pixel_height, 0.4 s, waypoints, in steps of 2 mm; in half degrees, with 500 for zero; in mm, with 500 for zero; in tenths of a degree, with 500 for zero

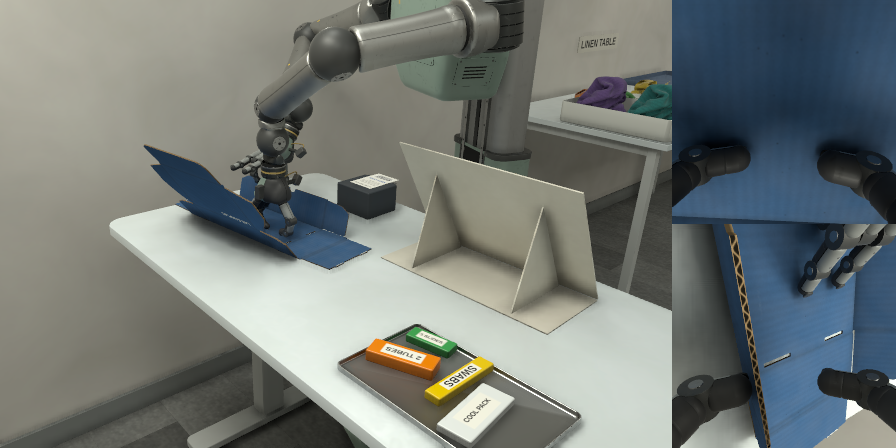R -185 546 1565, -39 82 -42, -55 -58 -60, 39, tips 0 -28 129, 23 101 131, 0 28 131, -23 100 131. L -141 608 1401, 0 100 0, 73 0 -68, 40, tips 0 29 129, 23 -102 130, 0 -28 130, -23 -101 130. Base. Camera 1361, 1 38 92, 100 -2 0

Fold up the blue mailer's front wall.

R253185411500501500496t500505498i500503497m500501500r500503497 L274236370500501500505t500499504i500498498m500495505r500498498 B500500500
